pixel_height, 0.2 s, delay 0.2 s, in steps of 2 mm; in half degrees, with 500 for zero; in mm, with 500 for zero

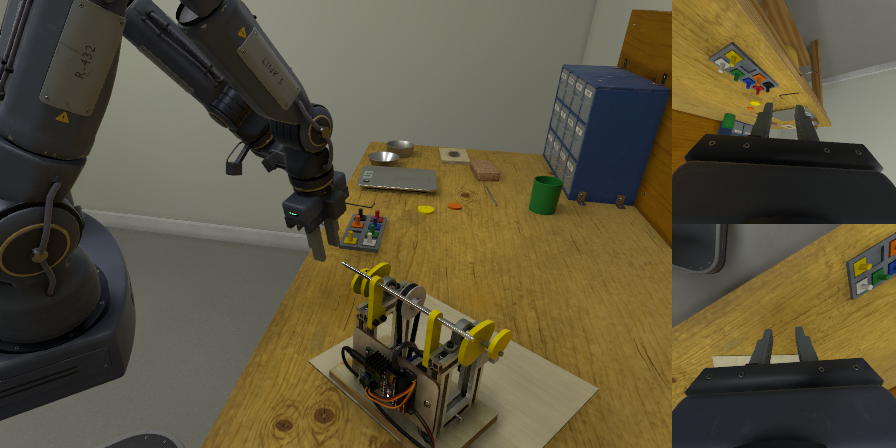R -11 384 692, 16 97 18, 55 -24 80, 32. L -75 343 934, 48 75 46, -69 0 72, 32. Camera 1308, 1 44 90, 100 -1 0

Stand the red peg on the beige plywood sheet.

R305270468511512492500 L344180468504500496500
